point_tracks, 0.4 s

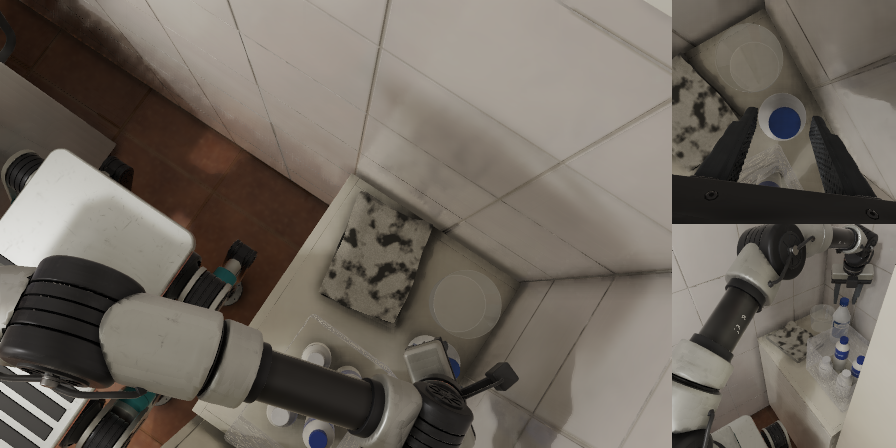R 163 215 853, 25 3 97, 32 94 -11, 58. Camera 1094, 1 -12 -99
0: (439.8, 389.6, 0.737)
1: (437.2, 343.7, 0.857)
2: (455.3, 395.1, 0.848)

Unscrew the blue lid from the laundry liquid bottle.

0: (439.9, 389.3, 0.738)
1: (442.0, 356.7, 0.856)
2: (450.8, 381.6, 0.852)
